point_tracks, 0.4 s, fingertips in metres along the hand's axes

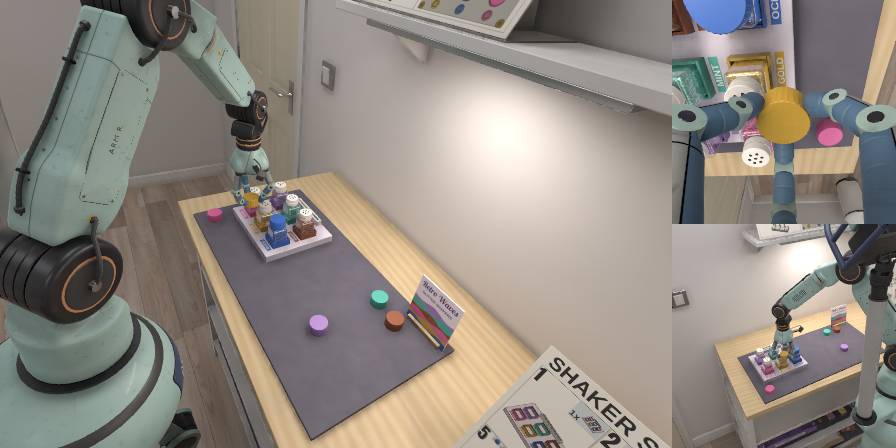R -230 -73 969, -10 79 60, -99 -10 -4, 36, tips 0 -26 146, 22 12 146, -24 14 146. Base. Camera 685, 10 -79 -60
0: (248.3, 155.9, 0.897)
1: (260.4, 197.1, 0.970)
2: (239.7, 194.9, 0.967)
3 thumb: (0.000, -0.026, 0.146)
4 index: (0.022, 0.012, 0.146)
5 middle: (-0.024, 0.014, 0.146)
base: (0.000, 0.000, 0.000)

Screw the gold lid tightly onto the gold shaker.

0: (257.1, 153.2, 0.906)
1: (265.4, 191.5, 0.988)
2: (251.5, 195.2, 0.966)
3 thumb: (0.000, -0.010, 0.139)
4 index: (0.003, 0.002, 0.136)
5 middle: (-0.005, 0.002, 0.137)
